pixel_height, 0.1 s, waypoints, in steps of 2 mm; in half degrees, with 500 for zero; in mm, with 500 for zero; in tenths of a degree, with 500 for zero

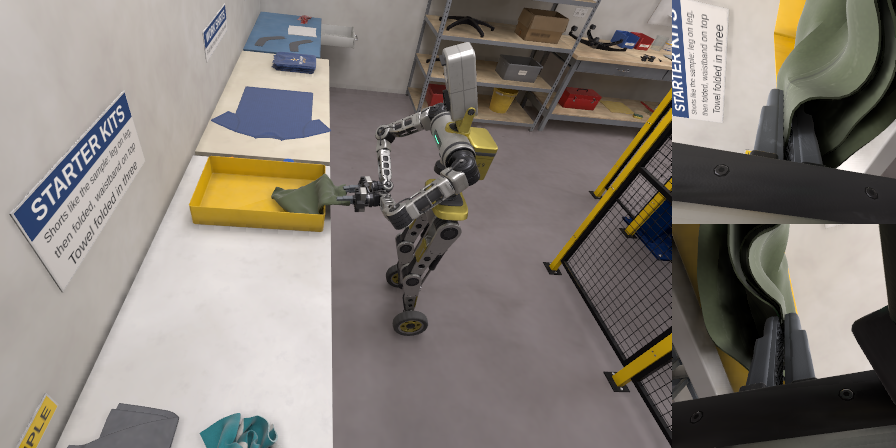R 164 1099 1412, -97 -1 -22, 1 -100 0, 4. L 130 1082 1308, -100 7 -5, 7 100 0, 4. Base. Camera 2010, 7 68 73, 99 -11 0

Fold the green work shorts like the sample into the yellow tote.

R347182470500499500497 L340196474500500500501 B500500500
